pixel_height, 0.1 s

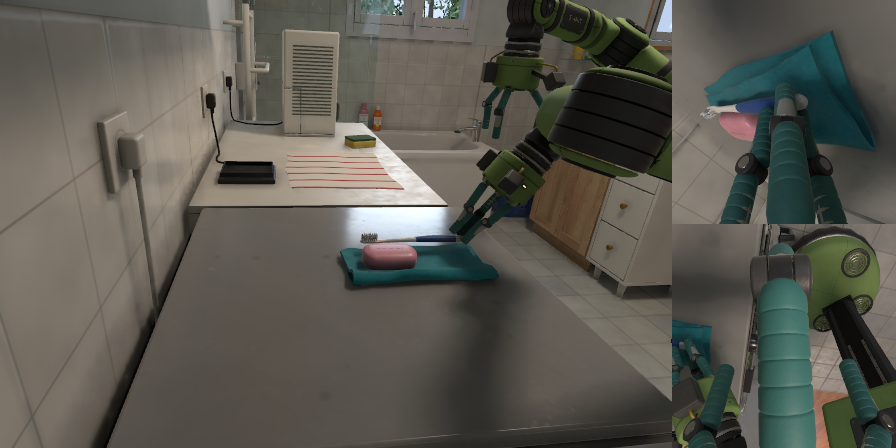R 345 159 854, 0 100 0, 60 0 80, 102. L 230 291 663, -56 83 -2, 83 56 2, 16. Camera 338, 2 40 92, 100 -5 0

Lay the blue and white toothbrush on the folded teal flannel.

R503134179500500500501 L460240029500500500492
